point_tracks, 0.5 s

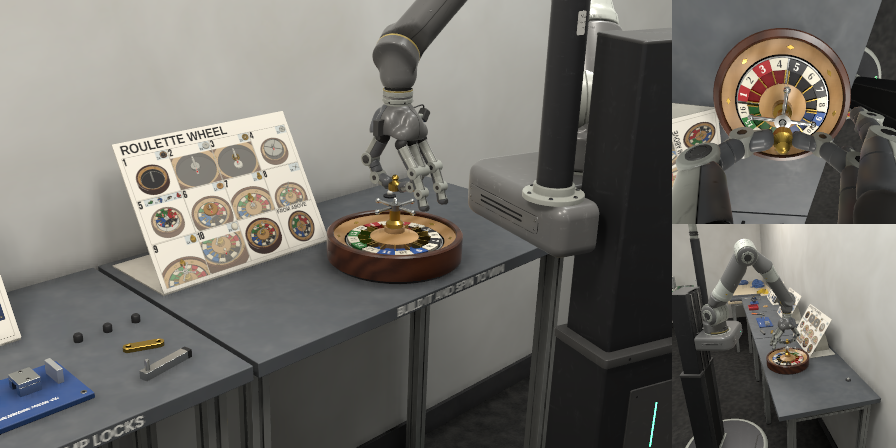R 121 -71 1772, 0 94 33, 72 23 -65, 19, tips 0 -24 157, 30 95 176, 0 19 160, -30 95 176. Base. Camera 701, 0 -94 -35
0: (396.0, 129.7, 1.732)
1: (387.3, 185.8, 1.785)
2: (402.3, 189.7, 1.759)
3: (0.000, -0.024, 0.157)
4: (0.030, 0.095, 0.176)
5: (0.000, 0.019, 0.160)
6: (-0.030, 0.095, 0.176)
base: (0.000, 0.000, 0.000)

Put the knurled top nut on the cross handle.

0: (396.4, 134.0, 1.737)
1: (390.8, 190.4, 1.785)
2: (400.0, 192.9, 1.769)
3: (0.000, -0.014, 0.153)
5: (0.000, 0.002, 0.151)
